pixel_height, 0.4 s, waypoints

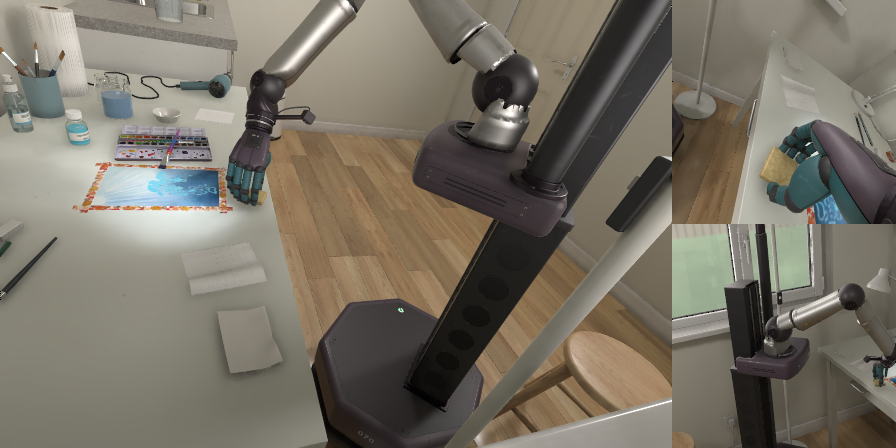R -103 433 696, 0 100 0, -7 0 -100, 43, tips 16 20 124, 21 77 125, 4 77 125, -12 77 121, -27 74 109. Camera 457, 11 57 82, 98 -19 0

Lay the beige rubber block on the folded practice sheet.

R255197063500489500485t501520496i500488498m500494499r500498499l500500500
